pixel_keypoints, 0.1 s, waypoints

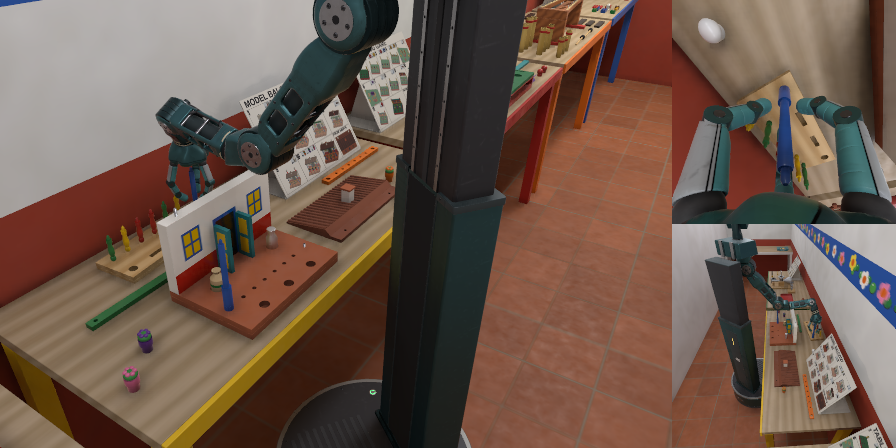R -359 -79 1395, 0 85 52, 4 52 -85, 35, tips 0 -26 153, 22 13 152, -23 13 152. Base. Camera 774, 0 -85 -53

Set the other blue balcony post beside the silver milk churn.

R353389501361448499358461504t500502500i499499500m500500500
